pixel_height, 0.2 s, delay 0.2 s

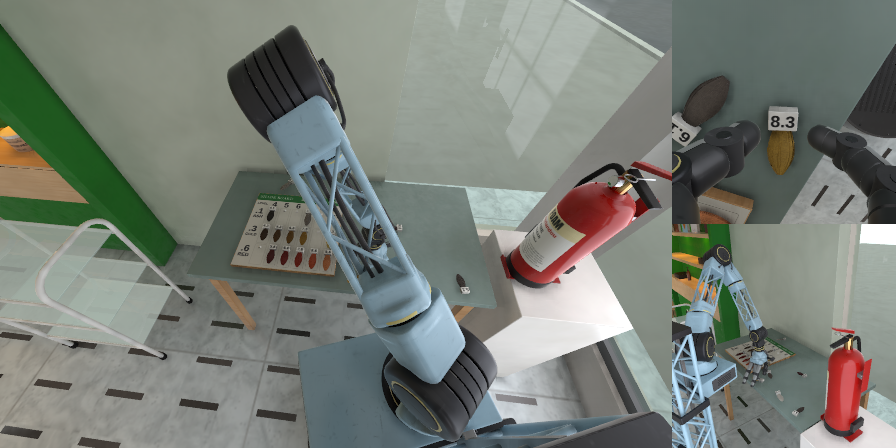R 113 867 476, 0 100 0, 25 0 -97, 38, tips 0 -31 175, 30 124 157, 0 30 178, -30 124 157. Camera 917, 0 78 62, 100 0 0

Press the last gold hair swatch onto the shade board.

R366273025500500500492t500504500m500495500r500500500
